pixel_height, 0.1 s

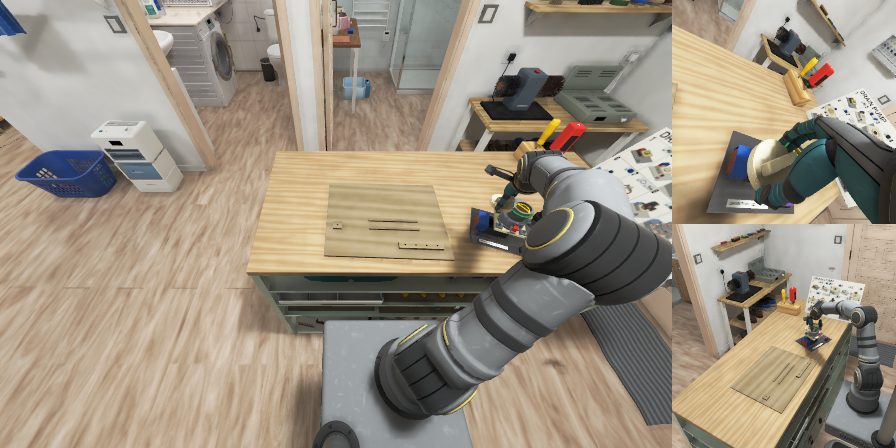R 487 503 464, -2 100 1, 76 1 65, 56, tips 12 4 105, 20 72 105, 5 72 105. Base. Head 0 53. Camera 675, 0 80 60, 100 0 0

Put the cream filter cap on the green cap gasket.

R522197180501486499485t501518499i499491500m500491499 E501500
